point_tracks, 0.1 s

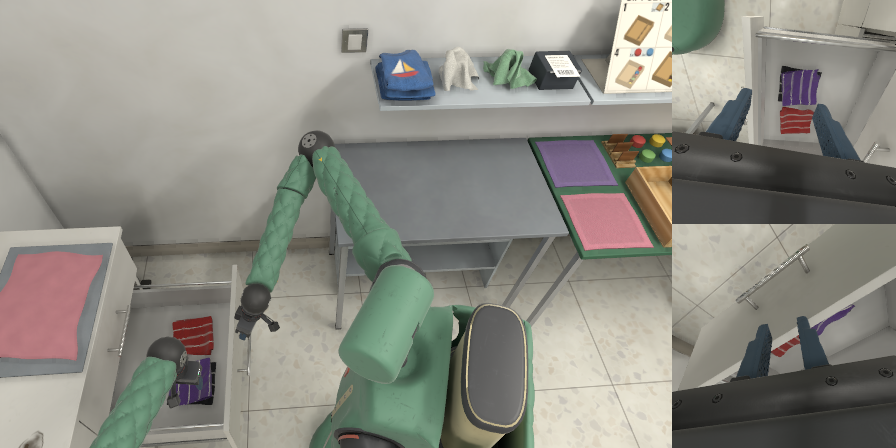R -293 349 1600, -28 62 73, -27 68 -68, 29. L -404 429 1324, -4 58 81, -100 -7 0, 68. Base. Camera 2120, 3 -61 -79
0: (250.2, 312.4, 1.513)
1: (247.3, 324.4, 1.617)
2: (241.3, 337.0, 1.584)
10: (174.1, 367.7, 1.227)
11: (167.6, 382.0, 1.324)
12: (200.5, 384.1, 1.324)
base: (0.000, 0.000, 0.000)

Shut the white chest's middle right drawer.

0: (258.0, 315.4, 1.526)
1: (252.5, 326.3, 1.630)
2: (248.4, 339.5, 1.596)
10: (175.7, 369.8, 1.210)
11: (168.6, 384.3, 1.307)
12: (203.0, 386.9, 1.307)
